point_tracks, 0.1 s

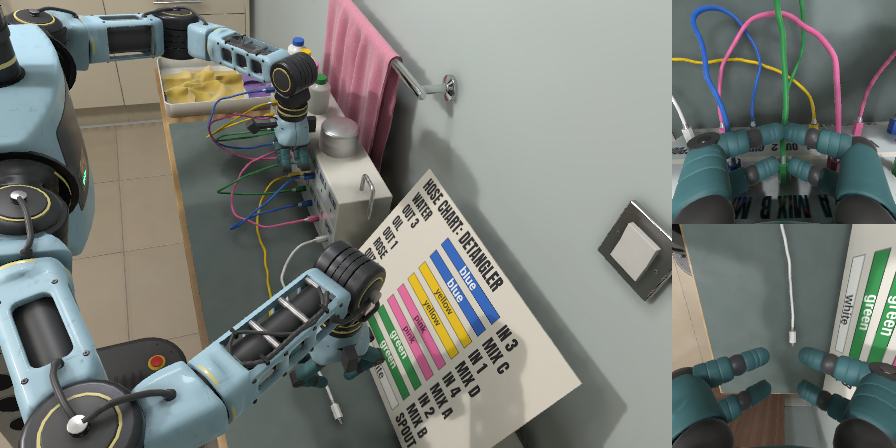R -8 219 751, -10 71 70, 94 -17 31, 24, tips 19 -20 109, 19 20 109, -19 20 109, -19 -20 109. L -99 -121 1101, -10 71 70, -27 -69 67, 0, tips 19 6 110, 19 -7 110, -19 -12 108, -19 11 108. Base. Camera 1590, 10 -71 -69
0: (338.1, 325.0, 0.668)
1: (315.2, 375.7, 0.744)
2: (343.3, 367.9, 0.758)
3: (0.019, -0.020, 0.109)
4: (0.019, 0.020, 0.109)
5: (-0.019, 0.020, 0.109)
6: (-0.019, -0.020, 0.109)
10: (291.0, 119.3, 1.018)
11: (288.0, 163.9, 1.108)
12: (289.9, 169.6, 1.095)
13: (0.019, 0.006, 0.110)
14: (0.019, -0.007, 0.110)
15: (-0.019, -0.012, 0.108)
16: (-0.019, 0.011, 0.108)
base: (0.000, 0.000, 0.000)

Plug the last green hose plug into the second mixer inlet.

0: (339.5, 325.2, 0.669)
1: (316.4, 375.9, 0.746)
2: (344.4, 368.1, 0.759)
4: (0.019, 0.021, 0.109)
5: (-0.019, 0.021, 0.109)
6: (-0.019, -0.021, 0.109)
10: (290.9, 119.6, 1.018)
11: (287.6, 164.2, 1.108)
12: (289.5, 169.9, 1.095)
13: (0.019, -0.004, 0.102)
14: (0.019, 0.007, 0.098)
15: (-0.019, 0.000, 0.100)
16: (-0.019, 0.000, 0.100)
